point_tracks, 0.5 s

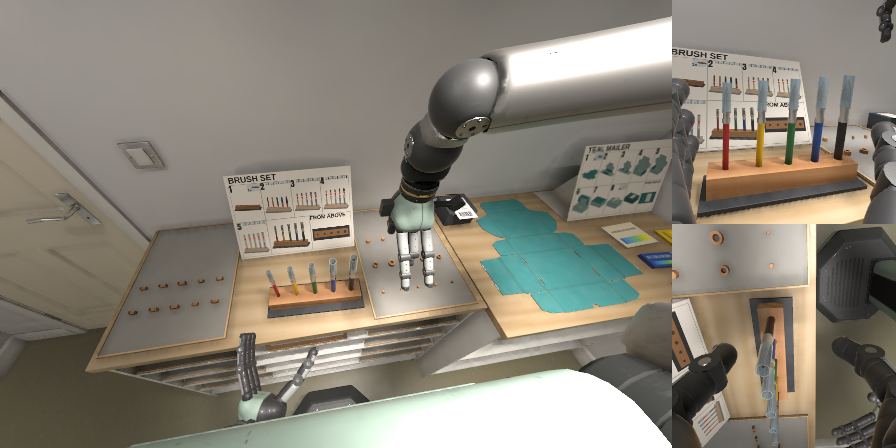R 137 43 492, -1 67 74, 14 74 -66, 69, tips 0 -44 145, 23 102 129, 0 43 146, -23 102 129. L -124 268 483, 19 -90 39, 98 15 -14, 126, tips 0 76 145, 23 -74 147, 0 -74 147, -23 -74 147. Base. Head -8 48. Camera 702, 0 -67 -74
0: (411.2, 202.6, 0.403)
1: (390.9, 227.5, 0.522)
2: (404.1, 260.0, 0.463)
3: (0.000, -0.044, 0.145)
4: (0.023, 0.102, 0.129)
5: (0.000, 0.043, 0.146)
6: (-0.023, 0.102, 0.129)
10: (259.8, 416.4, 0.436)
11: (310.3, 355.1, 0.473)
12: (246.2, 340.1, 0.493)
13: (0.000, 0.076, 0.145)
14: (0.023, -0.074, 0.147)
15: (0.000, -0.074, 0.147)
16: (-0.023, -0.074, 0.147)
base: (0.000, 0.000, 0.000)
head: (-0.140, 0.839)

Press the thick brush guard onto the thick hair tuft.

done
